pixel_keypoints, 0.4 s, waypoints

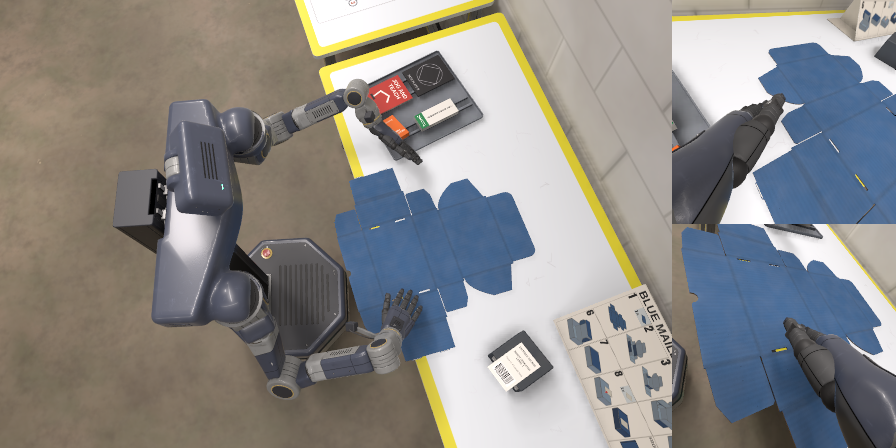R 151 281 1494, -3 31 95, 50 -82 29, 27, tips 55 104 74, 27 141 100, 4 152 105, -18 145 97, -40 122 85. L 152 -177 1596, -10 89 45, -99 -4 -13, 29, tips 56 -104 74, 26 -141 100, 4 -154 102, -18 -145 97, -40 -122 85. Base. Camera 2353, -10 -33 -94

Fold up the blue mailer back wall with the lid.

R529632529526643533528614528i500503496m500502498r500499501 L567343525555399483569404488t500500500i501497496m500500500r500501501 B500500500
